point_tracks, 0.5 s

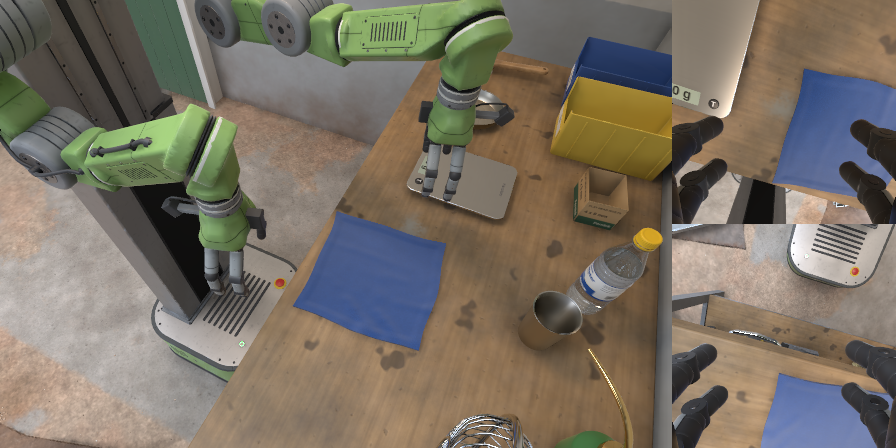R -155 57 685, 0 59 81, 15 -80 58, 96, tips 18 -58 147, 18 54 147, -18 54 147, -18 -54 147. L 179 -99 739, 1 59 81, -14 80 -58, 95, tips 18 57 147, 18 -54 147, -18 -54 147, -18 54 147. Camera 1626, 0 -59 -81
0: (224.9, 213.9, 0.588)
1: (230.6, 289.5, 0.652)
2: (250.1, 229.3, 0.719)
3: (0.018, -0.058, 0.147)
4: (0.018, 0.054, 0.147)
5: (-0.018, 0.054, 0.147)
6: (-0.018, -0.054, 0.147)
10: (451.1, 112.7, 0.642)
11: (436.4, 191.7, 0.705)
12: (436.3, 144.7, 0.772)
13: (0.018, 0.057, 0.147)
14: (0.018, -0.054, 0.147)
15: (-0.018, -0.054, 0.147)
16: (-0.018, 0.054, 0.147)

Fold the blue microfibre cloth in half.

0: (245.3, 217.3, 0.597)
1: (261.6, 281.6, 0.671)
2: (255.3, 240.3, 0.718)
3: (0.018, -0.043, 0.147)
4: (0.018, 0.032, 0.147)
5: (-0.018, 0.032, 0.147)
6: (-0.018, -0.032, 0.147)
10: (416.6, 124.6, 0.661)
11: (413.7, 192.5, 0.736)
12: (399.0, 160.1, 0.782)
13: (0.018, 0.042, 0.147)
14: (0.018, -0.032, 0.147)
15: (-0.018, -0.032, 0.147)
16: (-0.018, 0.032, 0.147)
